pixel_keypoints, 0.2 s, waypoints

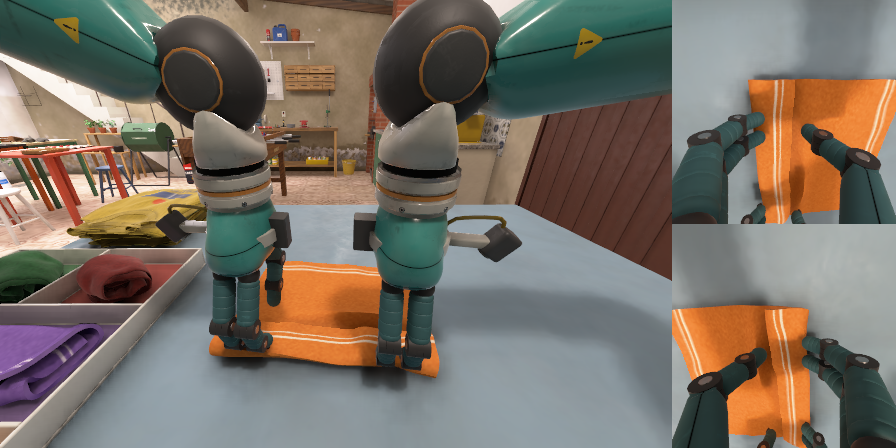R 63 111 262, 2 87 49, -13 49 -86, 38, tips 0 -28 146, 12 28 147, -12 28 147. L -84 105 283, 1 87 49, 14 -49 86, 40, tips 0 28 146, 12 -29 147, -12 -28 147. Base. Head 0 24. Camera 250, 0 -91 -41

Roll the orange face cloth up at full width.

R571524461554637460558705467t500500500i500499500m500499500 L404513465433620463414680469t500500500i500503500m500501500 B500500500
